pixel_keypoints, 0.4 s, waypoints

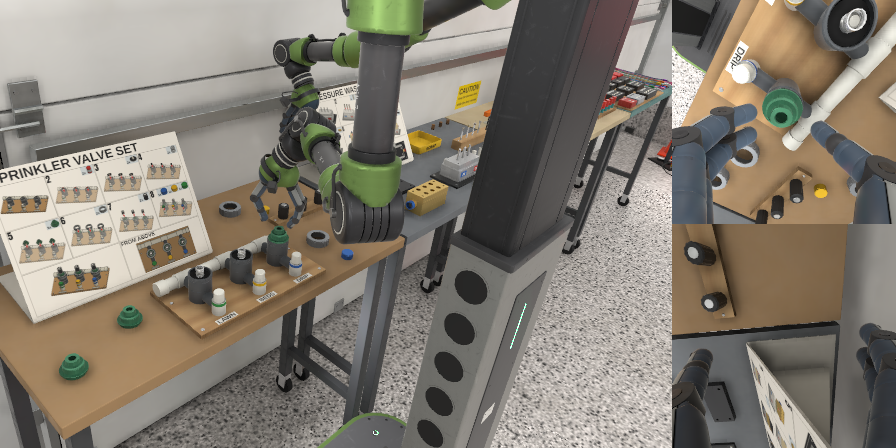R -98 -256 1648, -10 86 50, -73 -41 55, 126, tips 0 -75 146, 12 74 147, -12 74 147. L -133 -15 1304, -7 86 50, -98 -17 14, 48, tips 0 33 145, 12 -32 147, -12 -32 147. Camera 792, 11 -86 -50

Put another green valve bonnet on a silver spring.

R469308500483380500449355500 L385444427369520420404517441t500500500i500500500
